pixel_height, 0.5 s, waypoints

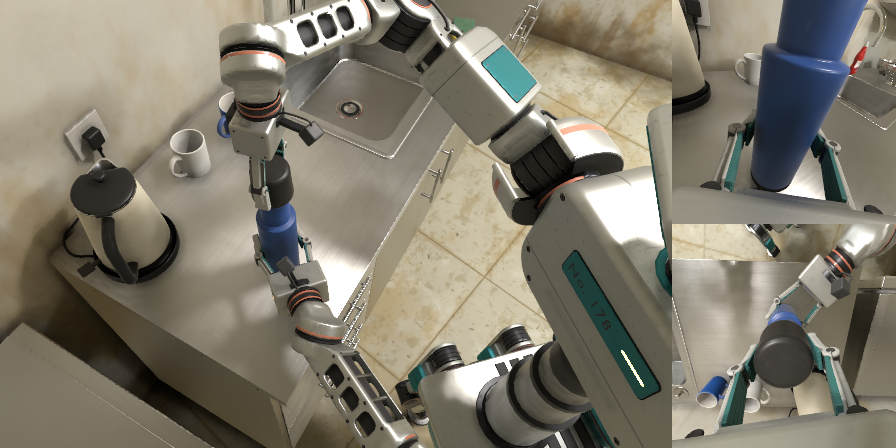R -96 698 537, 1 100 0, -27 0 -96, 71. L -99 894 546, -34 27 90, 93 -1 36, 71. Camera 990, 2 84 55, 100 -2 0

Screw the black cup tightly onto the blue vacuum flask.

R271186277500500500490 L277237095500500500490
